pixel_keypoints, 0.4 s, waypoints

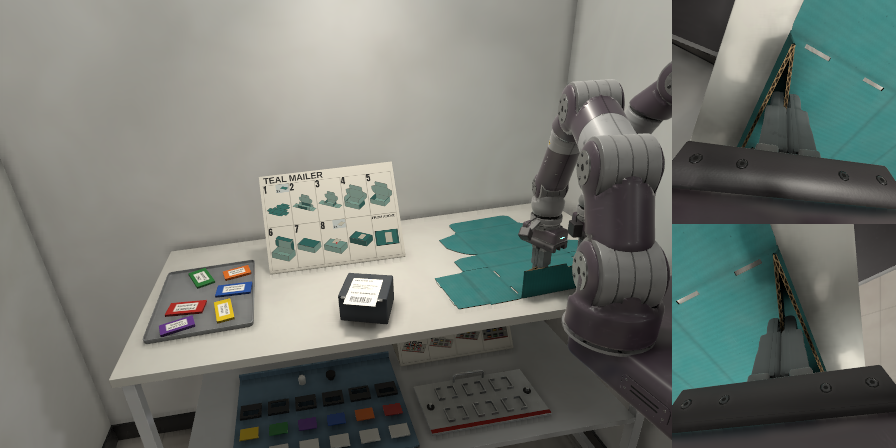R 639 97 1113, 9 91 40, -3 41 -91, 5. L 516 115 1095, 8 91 40, -45 -33 83, 5. Base. Camera 659, -9 -91 -41

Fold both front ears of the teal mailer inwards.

R755486512748544514749554509 L697500506685562506699567506 B500500500
